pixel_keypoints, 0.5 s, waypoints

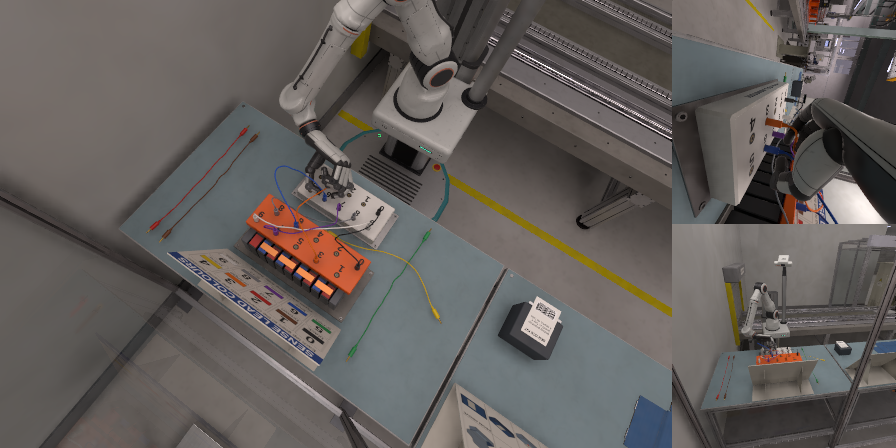R -33 -80 1130, -21 96 19, 97 23 -8, 13, tips 24 42 154, 25 91 157, 9 62 105, -14 57 94, -30 55 84. Base. Camera 1113, 5 -35 -94

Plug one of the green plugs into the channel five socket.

R496403499481458499494463498t500500500i499500500m499500501r500500500l500500500
